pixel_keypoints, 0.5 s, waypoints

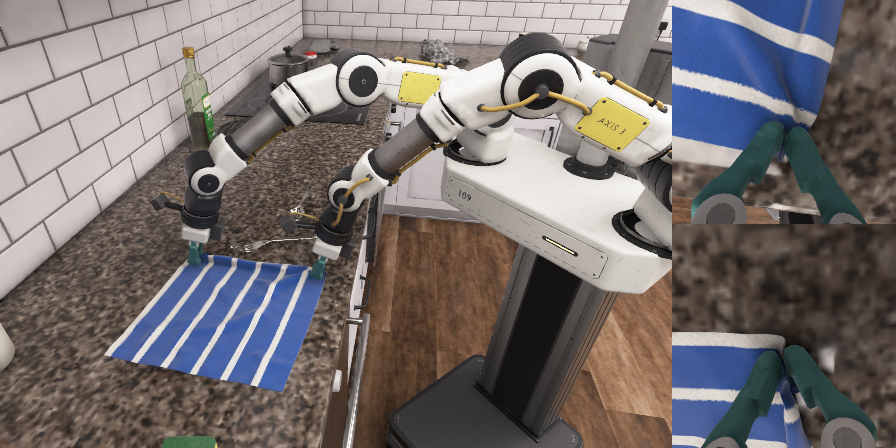R -283 64 871, -26 80 54, -1 -56 83, 2. L -34 88 837, -30 76 58, 20 -54 81, 2. Camera 557, 0 -83 -56

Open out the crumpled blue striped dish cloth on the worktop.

R368440487361520491364513485 L505463485487533483485541489
